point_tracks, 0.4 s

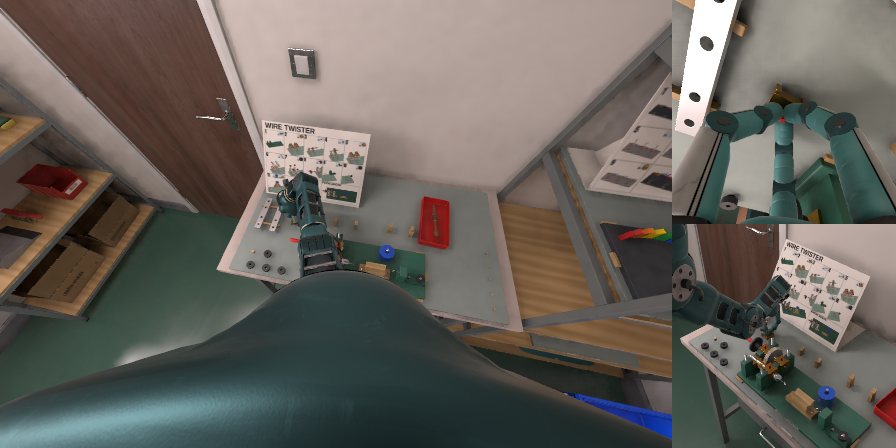R -164 -24 914, 0 50 87, 97 20 -11, 3, tips 0 -11 152, 7 4 152, -9 5 152. Base. Camera 824, 0 -50 -87
0: (289.5, 199.9, 0.810)
1: (292.0, 216.5, 0.915)
2: (297.4, 217.6, 0.913)
3: (0.000, -0.011, 0.152)
4: (0.007, 0.004, 0.152)
5: (-0.009, 0.005, 0.152)
base: (0.000, 0.000, 0.000)

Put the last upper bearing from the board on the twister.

0: (289.2, 199.6, 0.806)
1: (292.1, 216.5, 0.911)
2: (296.8, 217.4, 0.909)
3: (0.000, 0.002, 0.146)
4: (-0.007, -0.004, 0.143)
5: (0.006, -0.004, 0.143)
